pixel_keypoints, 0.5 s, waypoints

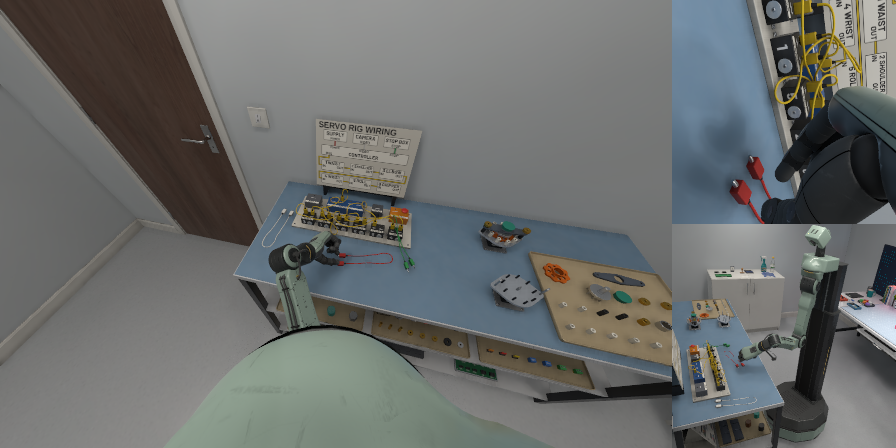R 0 121 837, 65 50 58, 5 -78 62, 9, tips 19 36 148, 21 76 150, 8 53 90, -13 49 80. Base. Head -8 50. Camera 777, 0 -65 -76

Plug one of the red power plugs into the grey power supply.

R480536542502563536502549543t500499500i499501500m500500500r500500501 B500500500 E501500
